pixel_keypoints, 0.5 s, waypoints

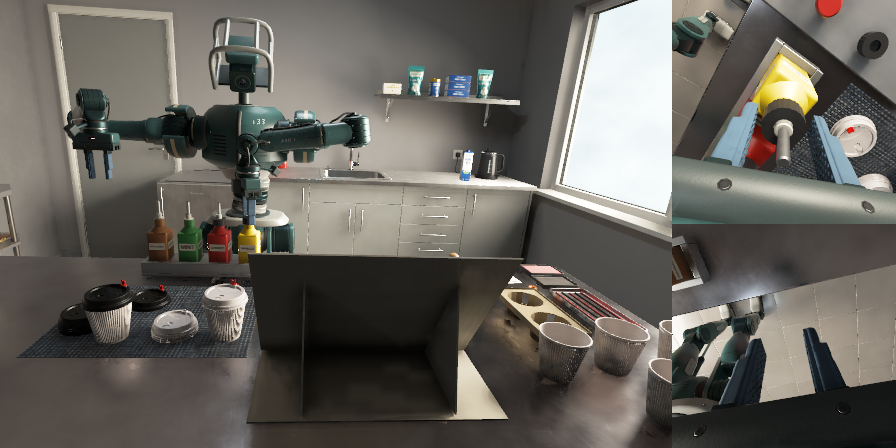R -691 -145 1146, -5 96 27, -100 -3 -8, 36. L -249 -16 1118, -5 96 27, 43 27 -86, 47. Base. Camera 467, 5 -96 -27

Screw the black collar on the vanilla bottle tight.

R260363500275426500256425500 L412428500421493512404487489 B500500500
